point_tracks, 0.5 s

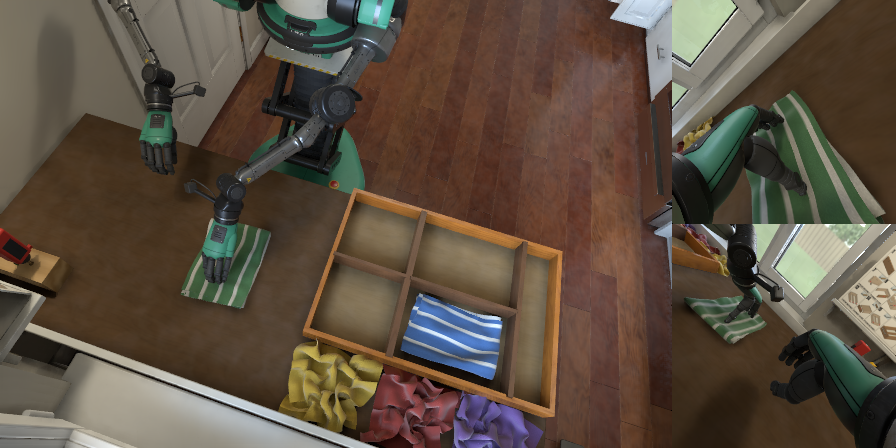R -437 -158 1086, -5 75 66, 6 66 -74, 34, tips 15 22 125, 21 72 125, 4 72 125, -13 72 121, -27 74 109. L -308 90 1081, -8 49 87, 30 -82 49, 96, tips 15 12 123, 21 -104 125, 4 -107 125, -13 -107 122, -28 -104 102. Base. Camera 1764, 7 -47 -88
0: (160.2, 122.7, 1.006)
1: (173.0, 158.2, 1.106)
2: (168.2, 169.6, 1.066)
3: (0.015, 0.022, 0.125)
4: (0.021, 0.072, 0.125)
5: (0.004, 0.072, 0.125)
6: (-0.013, 0.072, 0.121)
7: (-0.027, 0.074, 0.109)
10: (210.1, 236.0, 0.977)
11: (228.0, 238.8, 1.109)
12: (208.7, 276.4, 1.052)
13: (0.015, 0.012, 0.123)
14: (0.021, -0.104, 0.125)
15: (0.004, -0.107, 0.125)
16: (-0.013, -0.107, 0.122)
17: (-0.028, -0.104, 0.102)
base: (0.000, 0.000, 0.000)

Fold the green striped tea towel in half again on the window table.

0: (160.1, 123.0, 1.007)
1: (173.0, 158.4, 1.106)
2: (168.2, 169.7, 1.066)
4: (0.021, 0.073, 0.125)
10: (210.6, 236.7, 0.980)
11: (228.4, 239.3, 1.113)
12: (209.2, 276.9, 1.056)
14: (0.021, -0.106, 0.125)
16: (-0.013, -0.106, 0.122)
17: (-0.028, -0.104, 0.103)
